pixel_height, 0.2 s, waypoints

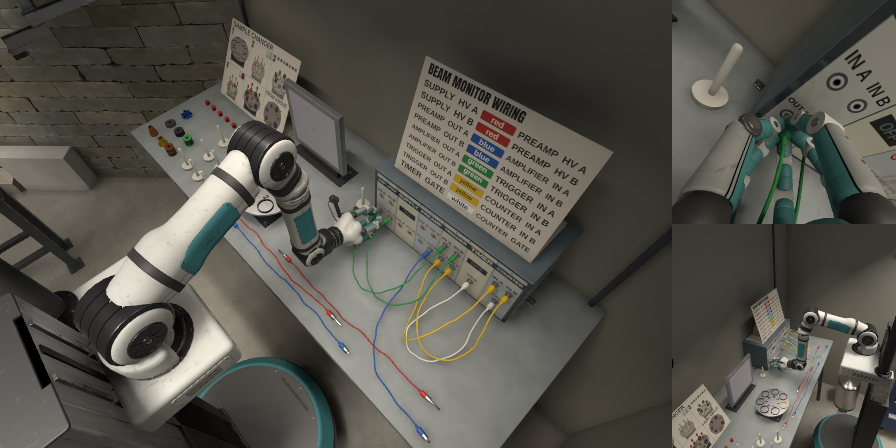R 48 993 703, 74 29 61, 59 16 -79, 9, tips 0 -12 146, 13 -4 146, 8 11 146, -7 11 147, -11 -3 147. Base. Camera 1064, -6 82 56, 100 7 0

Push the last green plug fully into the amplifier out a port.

R374216070500500500491t500515491i481506487m487483486r511482486l521507485 B500500500
